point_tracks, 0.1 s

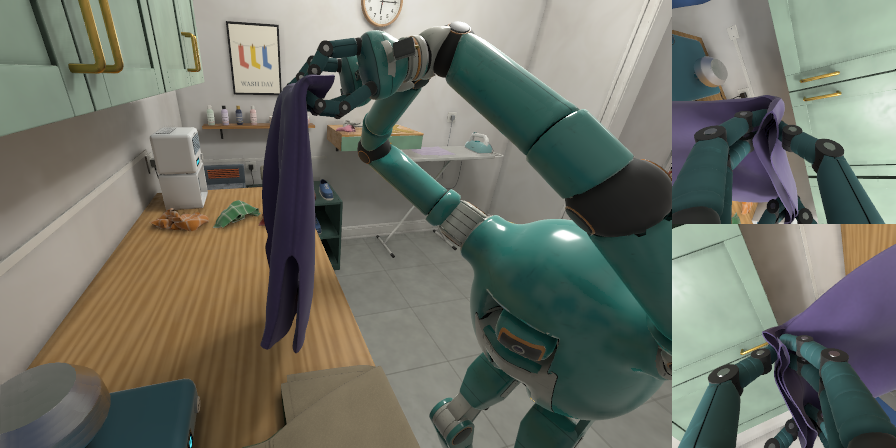R -68 -230 532, -94 29 -20, 25 94 22, 0, tips 0 -11 145, 12 3 146, -12 4 146. L -43 -198 417, -94 29 -20, -24 -94 -22, 0, tips 0 -6 141, 12 -22 146, -12 -21 145. Base. Camera 1433, 3 -90 -44
0: (359.1, 78.7, 0.556)
1: (294.8, 86.1, 0.530)
2: (297.9, 97.9, 0.535)
3: (0.000, -0.011, 0.145)
4: (0.012, 0.003, 0.146)
5: (-0.012, 0.004, 0.146)
10: (382.8, 63.7, 0.441)
11: (302.1, 72.0, 0.415)
12: (306.0, 87.2, 0.419)
13: (0.000, -0.006, 0.141)
14: (0.012, -0.022, 0.146)
15: (-0.012, -0.021, 0.145)
base: (0.000, 0.000, 0.000)

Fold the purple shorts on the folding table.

0: (354.4, 84.6, 0.583)
1: (293.0, 92.0, 0.557)
2: (295.9, 103.2, 0.561)
3: (0.000, 0.017, 0.129)
4: (0.012, -0.019, 0.134)
5: (-0.012, -0.017, 0.134)
10: (376.5, 72.5, 0.467)
11: (300.1, 80.4, 0.441)
12: (303.7, 94.6, 0.445)
13: (0.000, -0.024, 0.128)
14: (0.012, -0.002, 0.139)
15: (-0.012, -0.004, 0.139)
